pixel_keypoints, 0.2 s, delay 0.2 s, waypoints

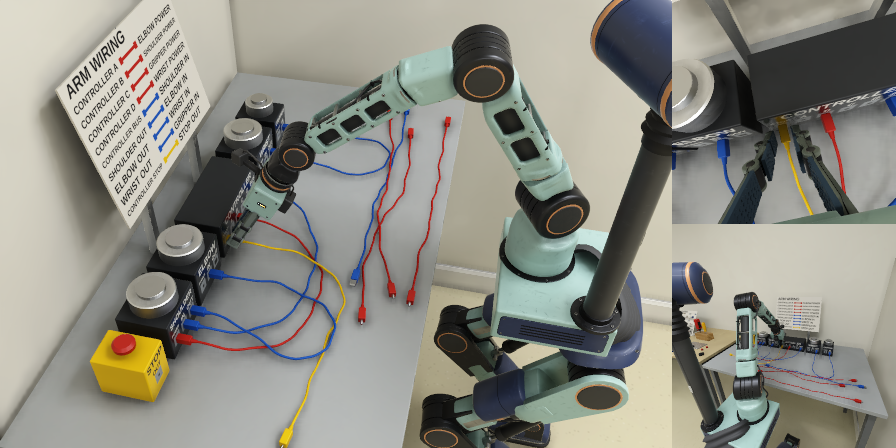R -200 19 1437, -48 56 68, 22 -67 71, 25. Base. Camera 1055, 0 -73 -68

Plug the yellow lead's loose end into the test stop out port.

R447455462420528455421505457 B500500500
